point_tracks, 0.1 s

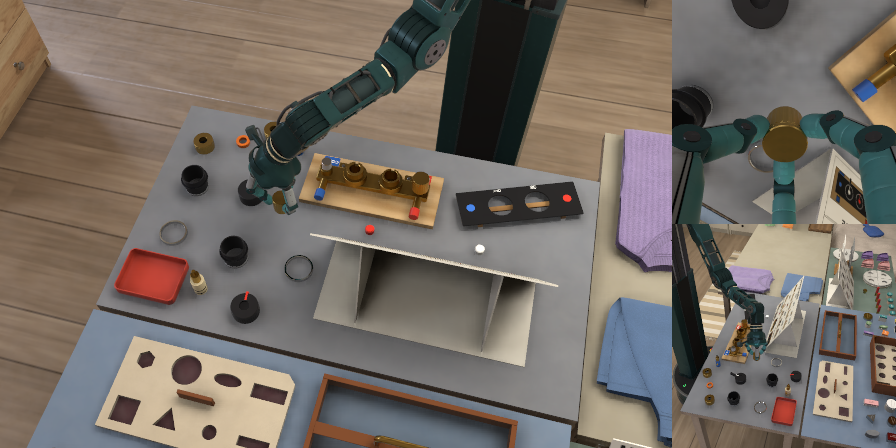R -113 -52 1461, 3 52 85, 100 -5 -1, 30, tips 0 -22 152, 21 12 152, -20 12 152. Base. Camera 1321, -3 -52 -85
0: (273.4, 162.3, 1.359)
1: (267.4, 198.0, 1.461)
2: (291.8, 196.8, 1.460)
3: (0.000, -0.022, 0.152)
4: (0.021, 0.012, 0.152)
5: (-0.020, 0.012, 0.152)
base: (0.000, 0.000, 0.000)

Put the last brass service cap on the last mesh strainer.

0: (280.0, 155.2, 1.366)
1: (277.2, 191.1, 1.468)
2: (294.2, 190.2, 1.468)
3: (0.000, -0.012, 0.147)
4: (0.005, 0.003, 0.145)
5: (-0.005, 0.003, 0.144)
